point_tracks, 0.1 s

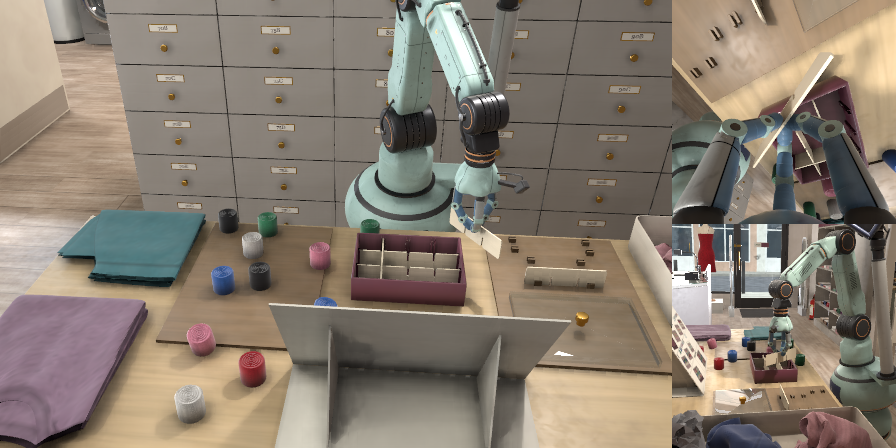R 291 2 1303, 5 84 54, -89 28 -36, 1, tips 0 -10 146, 6 4 144, -6 4 144. Base. Camera 822, -1 -85 -52
0: (477.3, 173.6, 1.239)
1: (477.1, 222.5, 1.307)
2: (469.2, 225.3, 1.300)
3: (0.000, -0.010, 0.146)
4: (0.006, 0.004, 0.144)
5: (-0.006, 0.004, 0.144)
base: (0.000, 0.000, 0.000)

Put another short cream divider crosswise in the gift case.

0: (463.7, 173.9, 1.240)
1: (464.6, 223.4, 1.307)
2: (456.1, 225.3, 1.302)
3: (0.000, -0.001, 0.141)
4: (-0.002, -0.001, 0.139)
5: (0.003, -0.001, 0.139)
